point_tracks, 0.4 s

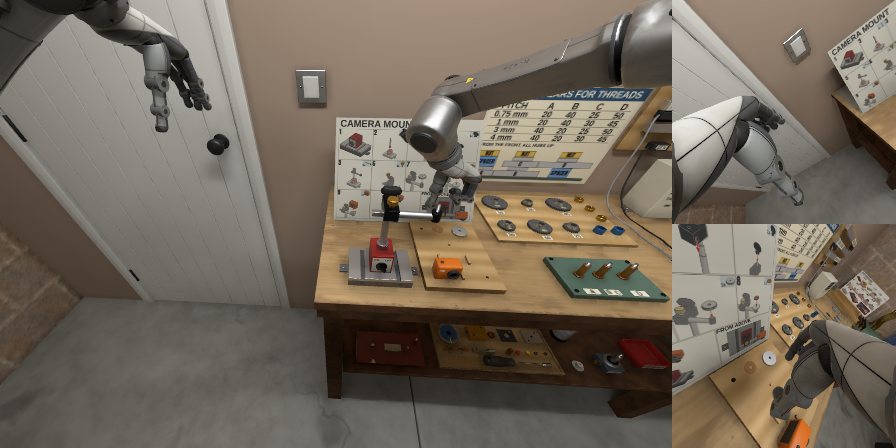R 273 -46 620, 0 78 63, 95 -19 24, 30, tips 14 18 124, 16 82 124, 6 47 80, -11 43 71. L -262 -195 436, 0 77 64, -5 64 -77, 104, tips 9 10 133, 25 -112 135, 7 -113 135, -11 -113 131. Base. Camera 485, 0 -77 -64
0: (460.3, 159.0, 0.545)
1: (436.5, 206.2, 0.614)
2: (453.6, 202.7, 0.626)
3: (0.014, 0.018, 0.124)
4: (0.016, 0.082, 0.124)
5: (0.006, 0.047, 0.080)
6: (-0.011, 0.043, 0.071)
10: (152.3, 23.1, 0.360)
11: (164.0, 123.0, 0.389)
12: (201.0, 101.7, 0.484)
13: (0.009, 0.010, 0.133)
14: (0.025, -0.112, 0.135)
15: (0.007, -0.113, 0.135)
16: (-0.011, -0.113, 0.131)
base: (0.000, 0.000, 0.000)

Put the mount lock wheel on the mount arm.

0: (475.2, 177.4, 0.597)
1: (452.8, 219.5, 0.666)
2: (465.9, 214.5, 0.682)
3: (0.014, 0.019, 0.122)
5: (0.007, 0.047, 0.080)
10: (152.8, 23.1, 0.360)
11: (164.4, 123.0, 0.389)
12: (201.4, 101.7, 0.484)
